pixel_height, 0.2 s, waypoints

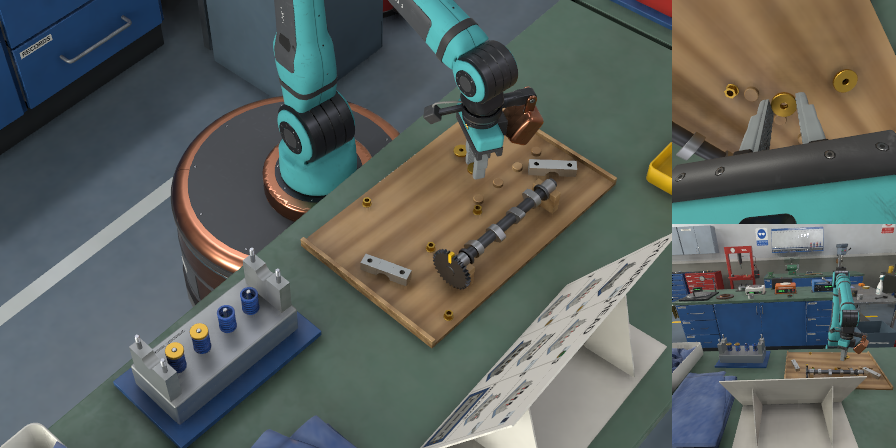R 215 1474 1372, 0 100 0, -26 0 97, 28. Camera 1533, -2 77 64, 100 2 0

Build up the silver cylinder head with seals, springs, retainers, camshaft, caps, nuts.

R475162062500500500473
